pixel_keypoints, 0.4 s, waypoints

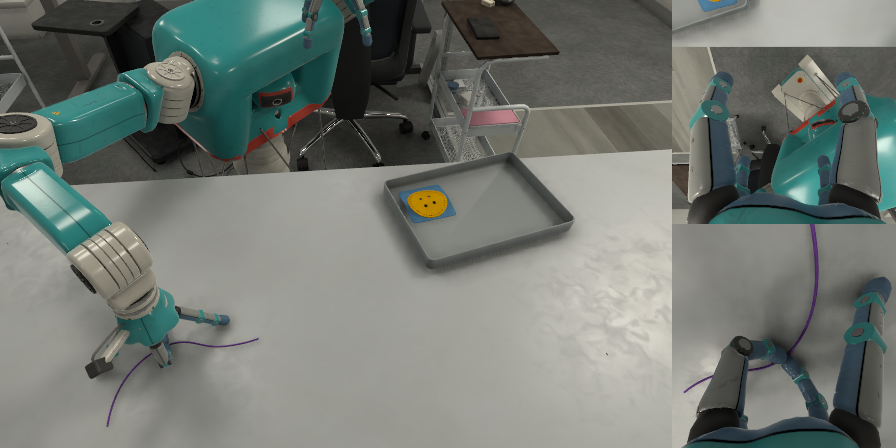R -257 185 679, 2 67 74, -43 -66 61, 0, tips 0 -6 111, 93 0 111, 0 6 111, -93 0 111. L -1 -355 814, 1 68 74, -65 56 -51, 126, tips 0 73 123, 73 0 123, 0 -73 123, -73 0 123. Camera 621, -1 -68 -74

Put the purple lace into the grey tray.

R303614497332690495329669500t500507495i495500504m500490493r504500503 L498117500
